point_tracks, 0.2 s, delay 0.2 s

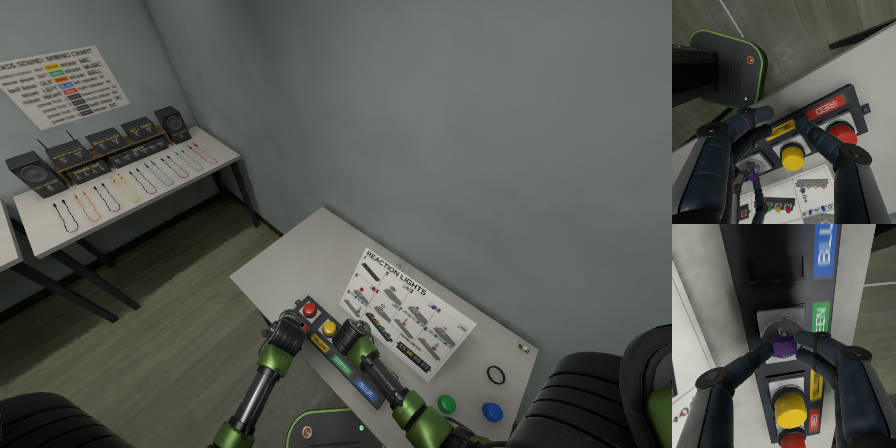R 61 446 888, -10 73 68, -65 47 -60, 22, tips 0 -20 144, 12 20 146, -12 20 146. L -140 387 846, 0 66 75, -21 -73 65, 24, tips 0 21 146, 12 -19 146, -12 -20 147. Base. Camera 1025, 0 -66 -75
0: (357.4, 333.4, 0.807)
1: (355.7, 343.2, 0.901)
2: (348.5, 352.3, 0.876)
3: (0.000, -0.020, 0.144)
4: (0.012, 0.020, 0.146)
5: (-0.012, 0.020, 0.146)
10: (288.9, 324.0, 0.757)
11: (293.1, 330.1, 0.861)
12: (294.5, 343.4, 0.832)
13: (0.000, 0.021, 0.146)
14: (0.012, -0.019, 0.146)
15: (-0.012, -0.020, 0.147)
base: (0.000, 0.000, 0.000)

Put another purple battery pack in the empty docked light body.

0: (357.4, 334.7, 0.817)
1: (353.9, 346.5, 0.905)
2: (349.3, 352.3, 0.888)
3: (0.000, -0.009, 0.140)
4: (0.012, 0.010, 0.143)
5: (-0.012, 0.009, 0.143)
10: (288.9, 324.0, 0.757)
11: (293.0, 330.0, 0.861)
12: (294.4, 343.4, 0.832)
13: (0.000, 0.022, 0.145)
14: (0.012, -0.020, 0.146)
15: (-0.012, -0.020, 0.146)
